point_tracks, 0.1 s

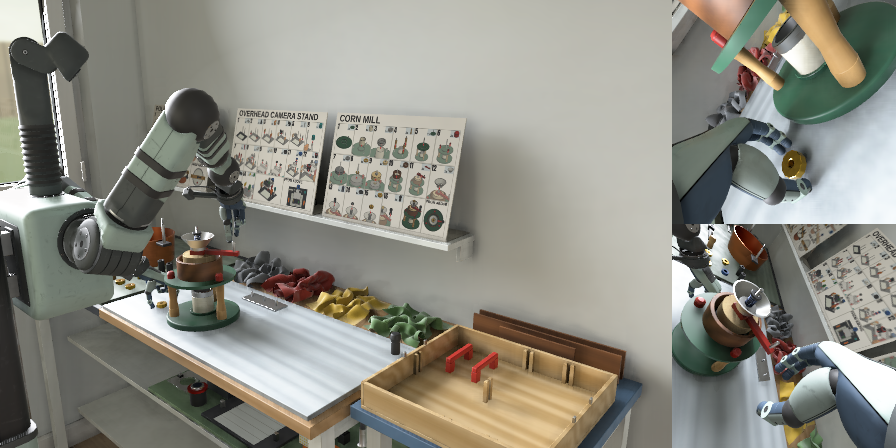R -257 27 1402, 1 97 25, 2 -25 97, 39, tips 13 13 105, 20 65 106, 5 65 105, -8 34 55. L -505 230 1661, 1 97 25, -89 12 -44, 43, tips 13 -12 104, 20 -67 105, 5 -67 105, -8 -34 56. Base. Camera 657, -1 -97 -25
0: (227.3, 185.8, 1.371)
1: (227.9, 237.3, 1.373)
2: (232.6, 230.7, 1.430)
3: (0.013, 0.013, 0.105)
4: (0.020, 0.065, 0.106)
5: (0.005, 0.065, 0.105)
6: (-0.008, 0.034, 0.055)
10: (157.5, 262.9, 1.631)
11: (150.1, 304.1, 1.647)
12: (172.2, 300.1, 1.675)
13: (0.013, -0.012, 0.104)
14: (0.020, -0.067, 0.105)
15: (0.005, -0.067, 0.105)
16: (-0.008, -0.034, 0.056)
base: (0.000, 0.000, 0.000)

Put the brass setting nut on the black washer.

0: (227.4, 185.8, 1.371)
1: (228.0, 237.4, 1.373)
2: (232.6, 230.8, 1.430)
10: (157.5, 262.8, 1.631)
11: (151.8, 303.8, 1.649)
12: (170.5, 300.4, 1.672)
13: (0.013, -0.017, 0.104)
14: (0.020, -0.062, 0.105)
15: (0.005, -0.062, 0.105)
